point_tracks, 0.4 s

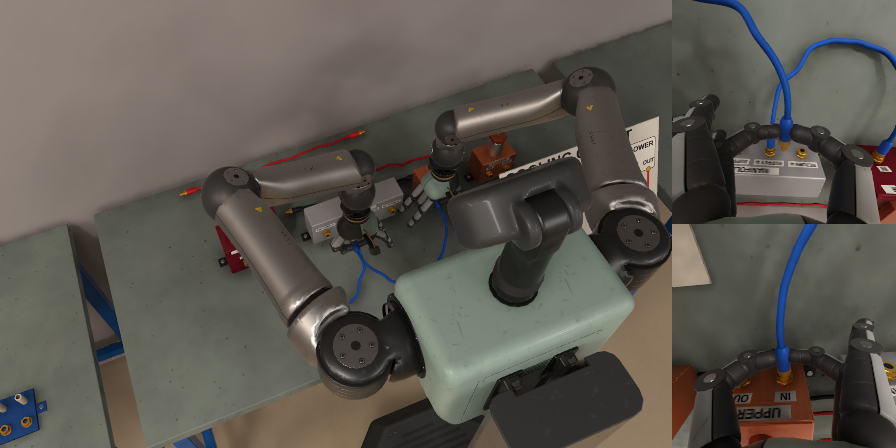R 260 -47 1616, 3 52 86, -93 33 -17, 8, tips 0 -15 128, 23 84 143, 0 11 130, -23 89 140. L 49 55 1491, 2 52 85, -92 34 -18, 8, tips 0 15 130, 23 -78 145, 0 -10 131, -23 -78 145. Base. Camera 1372, -4 -54 -84
0: (440.6, 178.1, 1.514)
1: (440.0, 203.1, 1.619)
2: (430.3, 206.6, 1.614)
3: (0.000, -0.015, 0.128)
4: (0.023, 0.084, 0.143)
5: (0.000, 0.011, 0.130)
6: (-0.023, 0.089, 0.140)
10: (355.6, 219.6, 1.389)
11: (350.0, 248.0, 1.489)
12: (360.7, 244.0, 1.494)
13: (0.000, 0.015, 0.130)
14: (0.023, -0.078, 0.145)
15: (0.000, -0.010, 0.131)
16: (-0.023, -0.078, 0.145)
base: (0.000, 0.000, 0.000)

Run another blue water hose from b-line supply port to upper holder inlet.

0: (440.9, 178.9, 1.512)
1: (438.9, 204.5, 1.617)
2: (431.9, 207.0, 1.613)
3: (0.000, -0.003, 0.121)
4: (0.023, 0.089, 0.140)
5: (0.000, -0.009, 0.117)
10: (355.6, 219.5, 1.389)
11: (351.5, 247.4, 1.490)
12: (359.1, 244.5, 1.493)
13: (0.000, 0.000, 0.120)
14: (0.023, -0.079, 0.145)
15: (0.000, 0.011, 0.116)
16: (-0.023, -0.079, 0.145)
